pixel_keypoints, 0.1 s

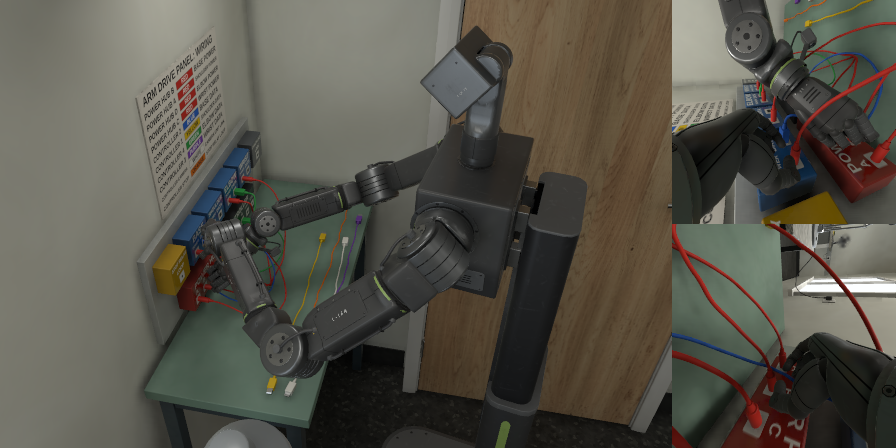R -302 148 1523, -71 49 51, -14 60 -79, 7, tips 14 25 90, 15 53 91, 5 37 62, -8 34 57, -18 33 49. L -308 60 1443, -68 44 58, -29 57 -77, 7, tips 16 -25 91, 15 -53 92, 5 -37 57, -8 -34 50, -18 -34 45. Base. Camera 1975, 0 -80 -60

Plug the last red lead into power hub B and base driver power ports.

R425547481397572487392586483t500499500i499501500m500500500r500500499l500500500 L411505481376547479381535480t499500500i500498500m500500504r500500502l500500502 B500500500
